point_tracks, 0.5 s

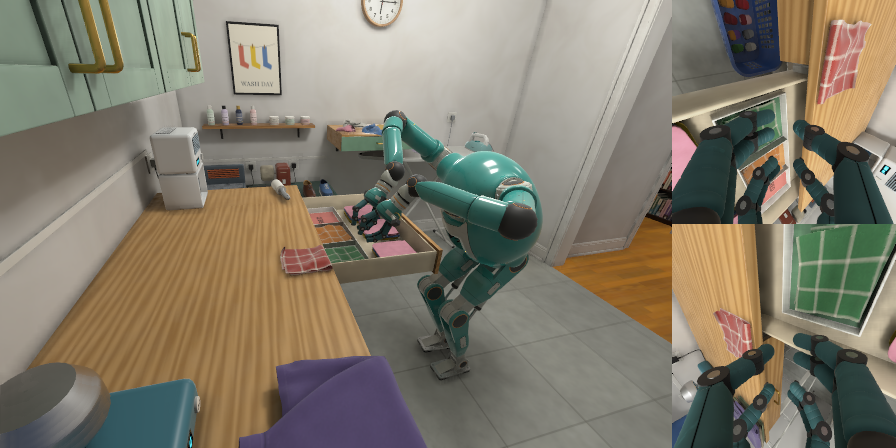R 82 2 1111, -56 83 4, 70 45 55, 20, tips 0 -19 145, 12 18 147, -12 18 146. L 103 35 1044, -66 66 35, -75 -54 -39, 20, tips 0 19 146, 12 -18 147, -12 -18 147. Base. Camera 1433, 3 -90 -44
0: (376.0, 196.4, 1.107)
1: (353.7, 220.9, 1.100)
2: (361.0, 225.9, 1.122)
3: (0.000, -0.019, 0.145)
4: (0.012, 0.018, 0.147)
5: (-0.012, 0.018, 0.146)
10: (389.9, 209.4, 1.001)
11: (360.6, 230.1, 1.036)
12: (368.8, 236.1, 1.052)
13: (0.000, 0.019, 0.146)
14: (0.012, -0.018, 0.147)
15: (-0.012, -0.018, 0.147)
base: (0.000, 0.000, 0.000)

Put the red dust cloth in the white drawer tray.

5: (-0.012, 0.018, 0.147)
10: (389.7, 209.5, 1.002)
11: (360.4, 230.1, 1.037)
12: (368.7, 236.1, 1.052)
14: (0.012, -0.019, 0.147)
base: (0.000, 0.069, 0.002)
